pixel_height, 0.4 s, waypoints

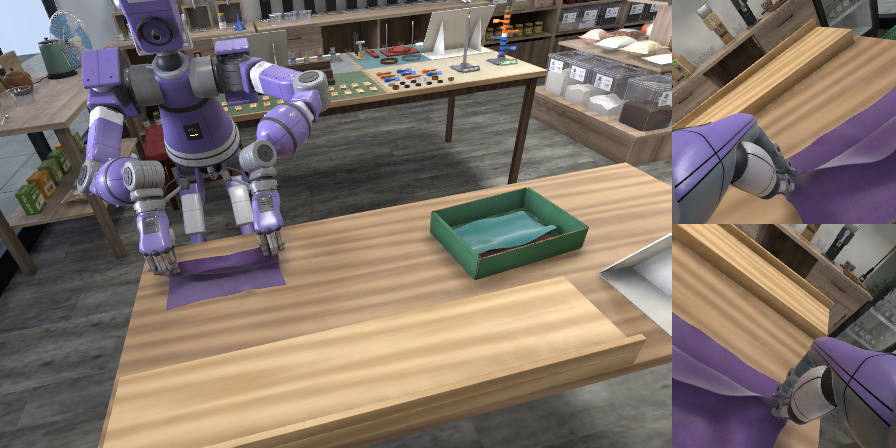R -424 597 724, 0 100 2, 23 2 -97, 0, tips 15 40 125, 22 50 126, 4 48 126, -13 47 122. L -207 597 776, -1 100 1, -22 -2 98, 0, tips 14 -42 125, 22 -52 126, 3 -50 125, -13 -47 122. Base. Camera 658, -4 57 82, 100 7 0

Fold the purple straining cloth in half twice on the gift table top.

R173279043509500502500t501521492i498487495m500494497 L270259042509500501500t503481493i498513495m501506497 B500500500
